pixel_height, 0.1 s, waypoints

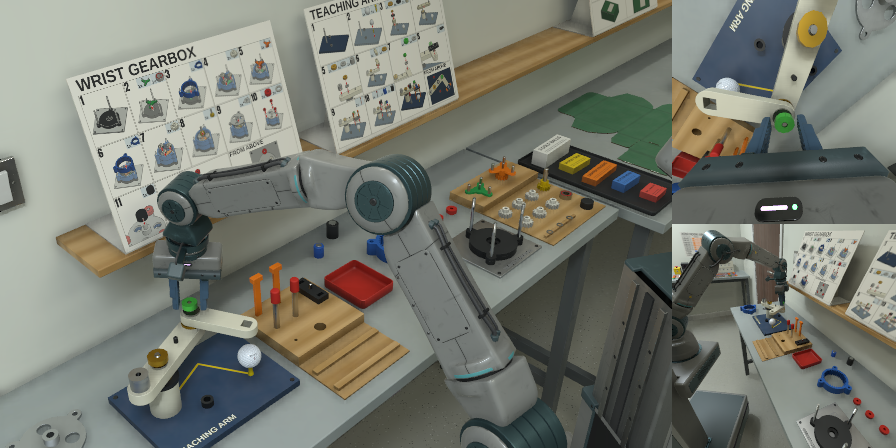R -259 828 1052, -9 99 9, -100 -8 -5, 37. Base. Camera 989, 0 54 84, 100 0 0

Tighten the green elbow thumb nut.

R189301161492596509486 B500500500
